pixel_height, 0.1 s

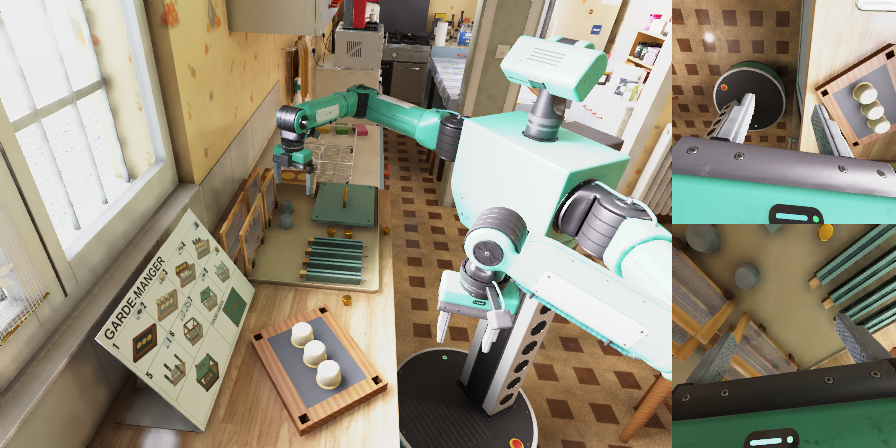R -107 625 1136, 0 100 0, 84 0 -55, 110. L 235 539 468, 0 100 1, -97 0 24, 63. Base. Camera 837, 2 56 83, 100 -4 0

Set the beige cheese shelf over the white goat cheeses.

R290174211501524500500 L463337298500500500500 B500500500
